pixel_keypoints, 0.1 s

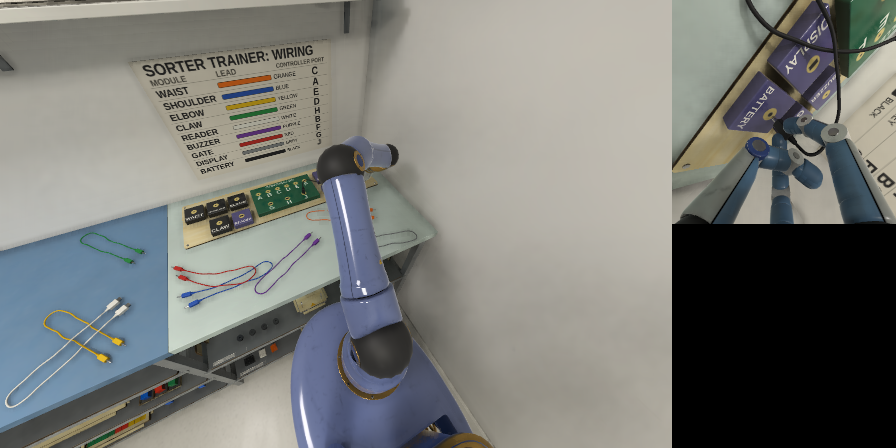R 52 -202 941, -44 6 90, -48 -86 -18, 18, tips 0 28 99, 11 1 143, -11 0 144. Base. Camera 654, 0 -64 -77

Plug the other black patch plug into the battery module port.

R527417505512432503510425506i485498492m515498493 B500500500
